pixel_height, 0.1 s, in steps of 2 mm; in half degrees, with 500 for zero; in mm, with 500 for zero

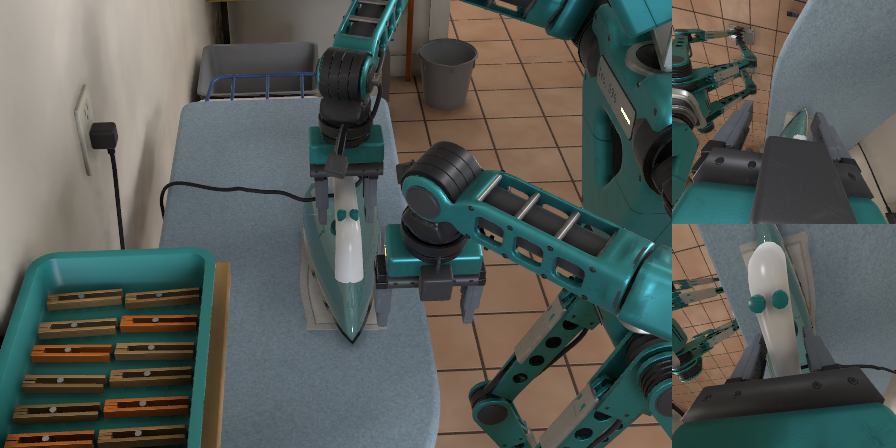R 6 761 1024, 0 100 0, -100 0 -5, 52. L 91 711 772, -2 98 22, -100 -1 -5, 84. Camera 1743, -1 61 79, 100 1 0

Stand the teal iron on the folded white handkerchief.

R345210491500500500500 L424308516500500500500
